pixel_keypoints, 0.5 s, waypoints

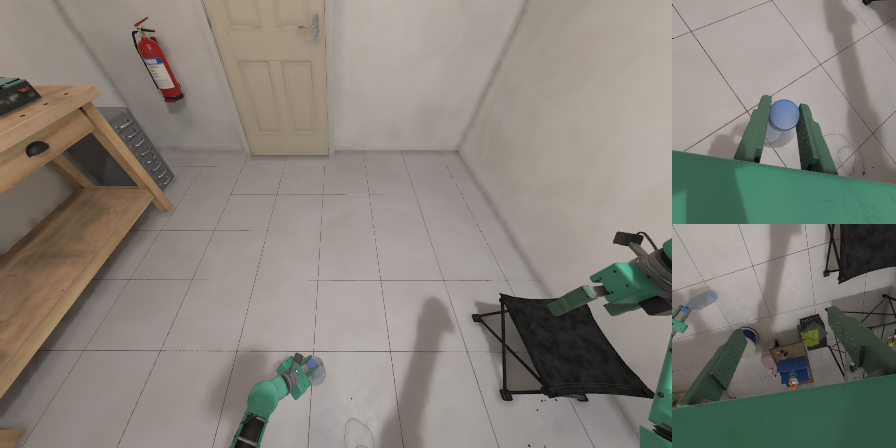R 495 167 444, 0 64 77, 100 0 0, 104. L -83 520 844, 52 9 85, 68 56 -47, 30. Base. Head 0 50. Camera 1040, 0 -64 -77

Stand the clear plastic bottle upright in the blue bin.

R812583500716624501778624500 L444720362473702382466688378 B500500500 E500500
